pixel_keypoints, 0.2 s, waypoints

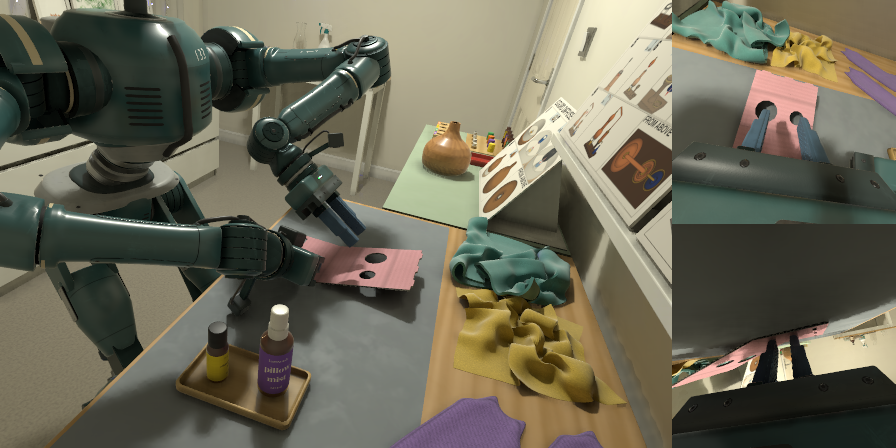R -47 66 708, 34 16 93, -87 -33 38, 18. L 30 15 700, 68 73 8, -30 37 -88, 39. Base. Camera 412, 14 -87 -47

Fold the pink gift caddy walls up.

R437554510479570509461558508 L487409514524502523525490528 B499500500
